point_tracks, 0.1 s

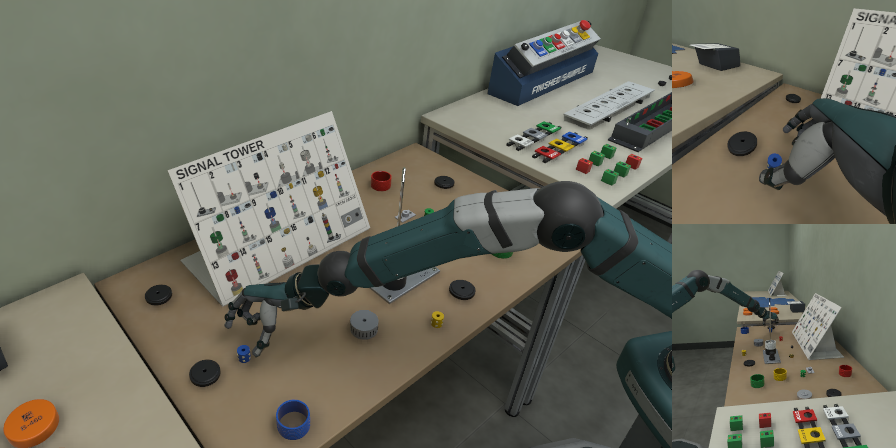R -171 206 995, -44 87 23, -70 -49 52, 46, tips 15 5 124, 15 89 125, 6 44 74. Base. Camera 827, 1 -80 -61
0: (268.9, 279.6, 0.968)
1: (253.5, 345.5, 0.978)
2: (231.5, 324.0, 1.013)
3: (0.015, 0.005, 0.124)
4: (0.015, 0.089, 0.125)
5: (0.006, 0.044, 0.074)
base: (0.000, 0.000, 0.000)

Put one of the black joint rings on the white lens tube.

0: (260.9, 284.0, 0.970)
1: (240.9, 350.2, 0.970)
2: (221.3, 328.4, 1.009)
